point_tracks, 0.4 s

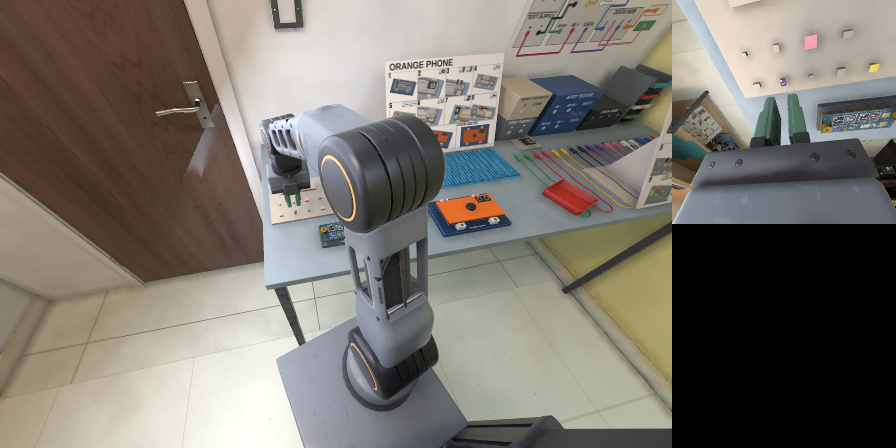R -115 -67 664, 0 63 77, 97 -18 15, 13. Base. Head -27 51. Camera 545, 0 -64 -77
0: (285.2, 160.5, 0.572)
1: (285.9, 198.8, 0.662)
2: (298.1, 196.8, 0.667)
base: (0.000, 0.000, 0.000)
head: (-0.478, 0.882)

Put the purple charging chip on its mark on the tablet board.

0: (286.7, 169.3, 0.592)
1: (287.2, 205.3, 0.682)
2: (299.0, 203.3, 0.687)
head: (-0.476, 0.880)
